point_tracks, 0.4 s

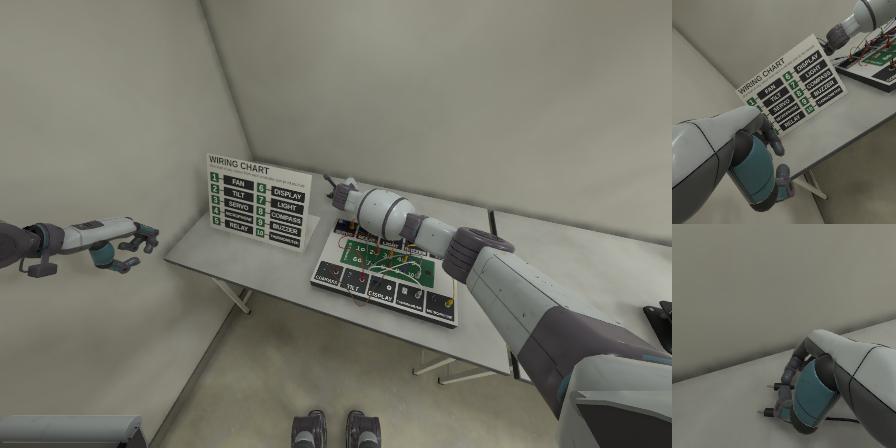R 5 -151 1046, -45 10 89, 72 -54 43, 0, tips 25 42 134, 28 68 136, 9 54 84. L -506 87 588, 0 63 78, -33 73 -59, 6, tips 24 -39 133, 27 -77 135, 9 -54 93. Base. Head 0 51. Camera 742, 0 -63 -78
0: (349.2, 183.9, 0.940)
1: (334.5, 191.6, 1.042)
2: (337.6, 189.6, 1.051)
3: (0.025, 0.042, 0.134)
4: (0.028, 0.068, 0.136)
5: (0.009, 0.054, 0.084)
10: (105.8, 228.1, 0.495)
11: (137.9, 260.2, 0.580)
12: (146.3, 252.1, 0.596)
13: (0.024, -0.039, 0.133)
14: (0.027, -0.077, 0.135)
15: (0.009, -0.054, 0.093)
base: (0.000, 0.000, 0.000)
head: (0.000, 0.888)

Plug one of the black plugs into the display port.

0: (349.3, 180.2, 0.924)
1: (334.4, 188.4, 1.026)
2: (337.6, 186.3, 1.035)
3: (0.025, 0.048, 0.131)
4: (0.028, 0.063, 0.134)
5: (0.009, 0.054, 0.080)
10: (106.0, 228.4, 0.496)
11: (137.9, 260.5, 0.581)
12: (146.4, 252.3, 0.597)
13: (0.024, -0.038, 0.133)
14: (0.026, -0.078, 0.136)
head: (-0.001, 0.885)
